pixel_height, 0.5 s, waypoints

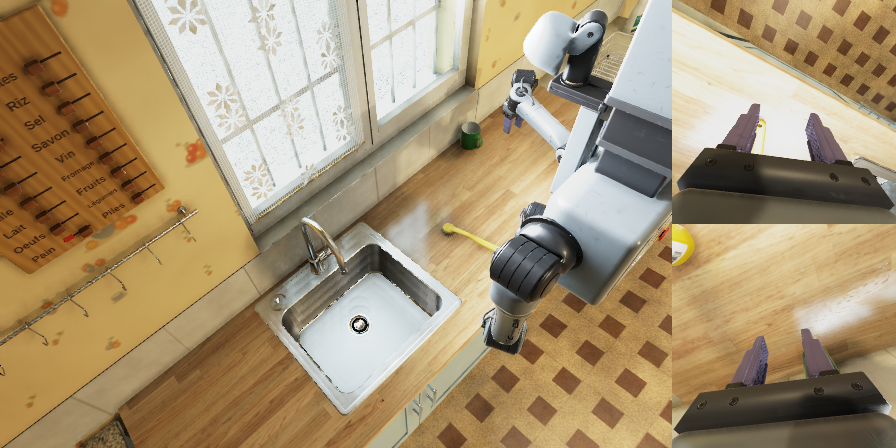R 518 1158 1298, 0 100 0, -88 0 -48, 46. L 439 1237 762, 0 100 0, -54 0 -84, 62. Base. Camera 1325, -12 78 61, 99 15 0

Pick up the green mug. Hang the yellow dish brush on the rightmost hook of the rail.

L524254088 B579500508
